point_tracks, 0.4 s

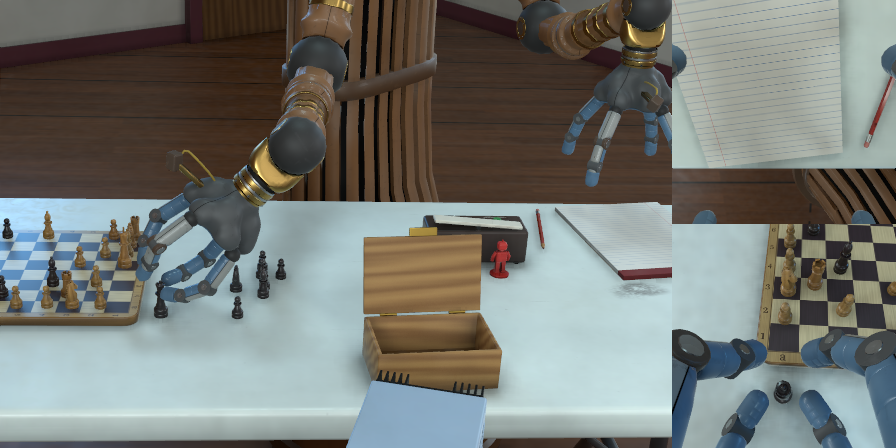R -260 73 1653, -73 65 20, 39 16 91, 46, tips 0 -33 179, 33 0 179, 0 33 179, -33 0 179. L 514 -112 2006, -4 91 40, -65 28 -70, 195, tips 0 110 179, 110 0 179, 0 -110 179, -110 0 179. Camera 811, 4 -91 -40
0: (216.1, 219.1, 1.629)
1: (146.3, 269.6, 1.623)
2: (170.2, 275.0, 1.683)
3: (0.000, -0.033, 0.179)
4: (0.033, 0.000, 0.179)
5: (0.000, 0.033, 0.179)
6: (-0.033, 0.000, 0.179)
10: (631.6, 96.3, 1.958)
11: (592.0, 175.7, 1.931)
12: (649.2, 146.6, 2.082)
13: (0.000, 0.110, 0.179)
14: (0.110, 0.000, 0.179)
15: (0.000, -0.110, 0.179)
16: (-0.110, 0.000, 0.179)

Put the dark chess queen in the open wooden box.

0: (212.5, 223.9, 1.631)
1: (147.3, 275.5, 1.635)
2: (162.6, 278.9, 1.673)
3: (0.000, -0.019, 0.179)
4: (0.020, 0.000, 0.179)
5: (0.000, 0.020, 0.179)
6: (-0.020, 0.000, 0.179)
10: (631.7, 96.5, 1.958)
11: (592.1, 175.9, 1.931)
12: (649.3, 146.8, 2.082)
